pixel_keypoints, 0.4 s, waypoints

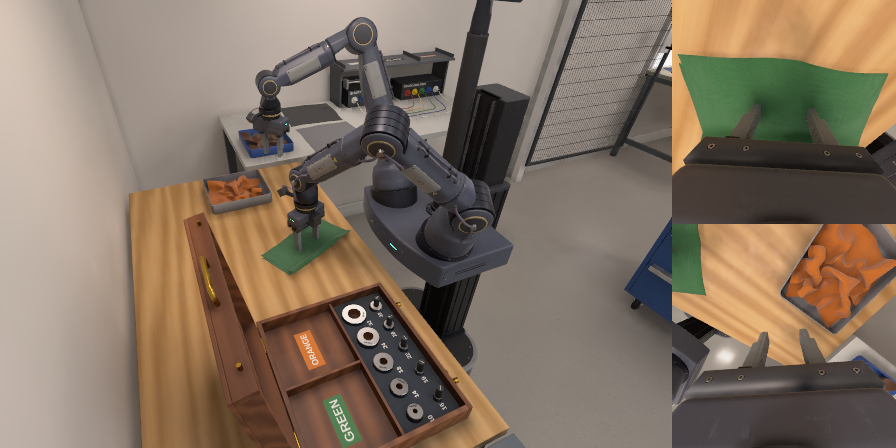R -211 -244 1310, -2 80 60, -90 -28 34, 44. L -88 50 1191, -2 80 60, 65 -45 62, 66. Base. Camera 772, 2 -80 -60

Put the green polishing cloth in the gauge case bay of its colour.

R434339500445394500429387500 L469478504 B500500500
